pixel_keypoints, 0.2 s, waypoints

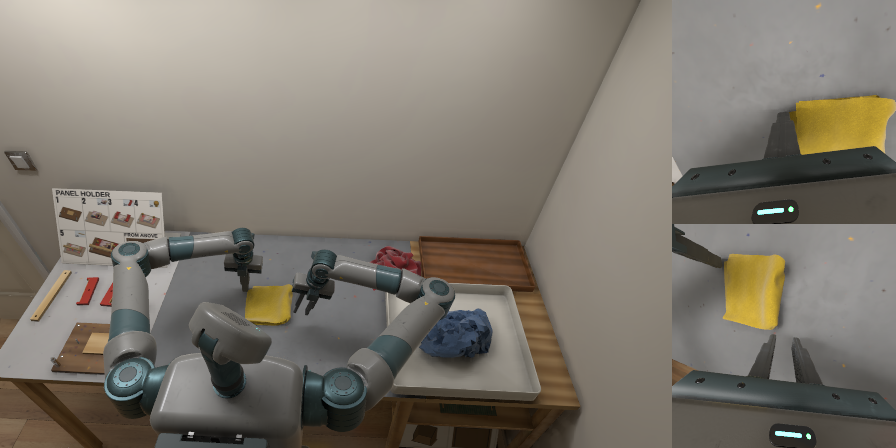R -118 292 1490, -32 66 68, 95 24 22, 30. L -339 238 1636, -10 70 70, 99 8 7, 0. Base. Camera 1349, 2 -71 -70

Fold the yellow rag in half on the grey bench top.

R475597500 L408564501 B500500500
